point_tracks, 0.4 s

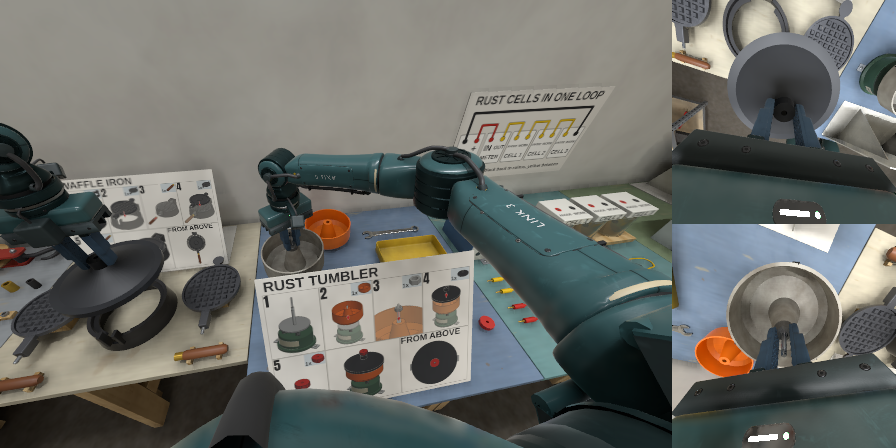R -111 47 608, 0 75 66, -77 42 -48, 16. L -422 62 426, 0 75 66, 96 -18 20, 27. Base. Head -16 41. Camera 616, 0 -76 -66
0: (284.1, 203.4, 0.529)
1: (296.8, 238.5, 0.617)
2: (284.5, 245.2, 0.599)
10: (40.8, 203.7, 0.347)
11: (111.1, 255.5, 0.431)
12: (80.1, 261.0, 0.422)
base: (0.000, 0.000, 0.000)
head: (-0.278, 0.715)

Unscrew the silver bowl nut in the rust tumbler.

0: (284.2, 203.1, 0.530)
1: (299.3, 237.0, 0.621)
2: (281.9, 246.3, 0.596)
10: (40.8, 203.5, 0.347)
11: (102.8, 256.8, 0.429)
12: (88.7, 259.3, 0.424)
head: (-0.278, 0.713)
